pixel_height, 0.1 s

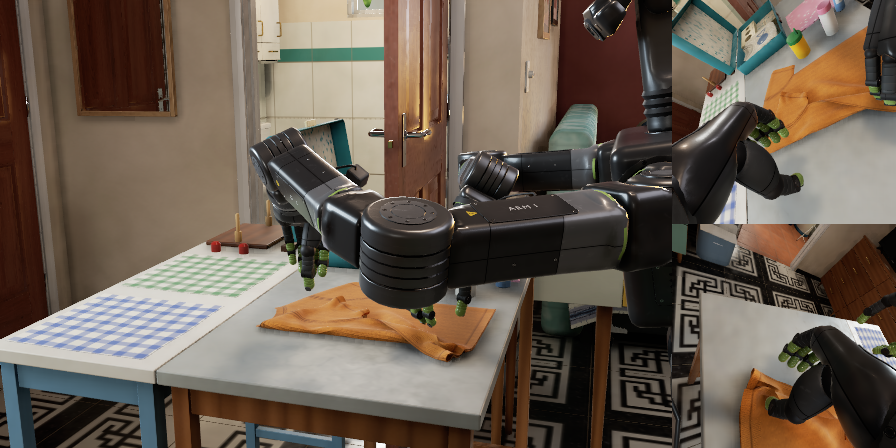R 160 388 1101, 0 100 0, -83 0 -56, 50, tips 15 14 124, 21 79 125, 4 79 125, -13 79 122, -28 82 109. L -40 330 1122, 0 100 1, -20 1 -98, 52, tips 15 -13 125, 20 -80 126, 4 -80 125, -12 -81 122, -28 -83 109. Base. Camera 460, 0 22 98, 100 2 0

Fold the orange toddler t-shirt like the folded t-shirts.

R444310074500501500501t500500500i500500500m500500500r500500500l500500500 L313273131500499500501t500500500i500500500m500500500r500500500l500500500 B500500500
